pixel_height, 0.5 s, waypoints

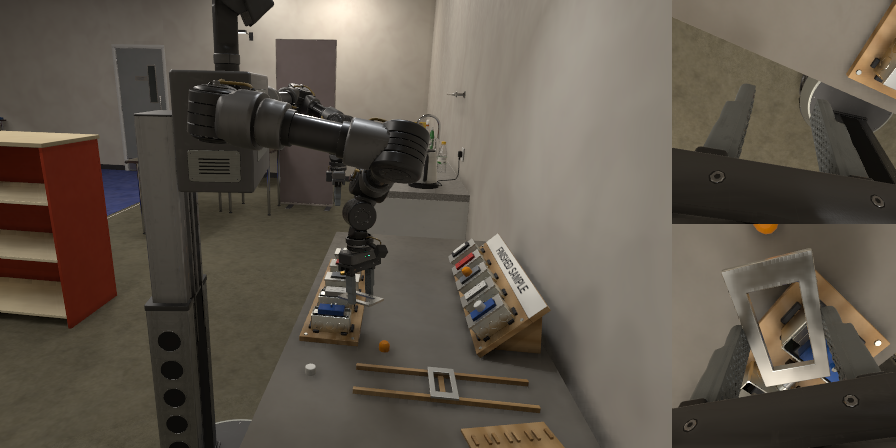R 75 501 1041, 5 99 -10, -69 -3 -73, 57. L 15 414 1674, 0 100 0, 5 0 -100, 45. Base. Camera 619, 1 29 96, 100 -2 0

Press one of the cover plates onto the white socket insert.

R337272128490441504489 L336200205500500500500 B500500500
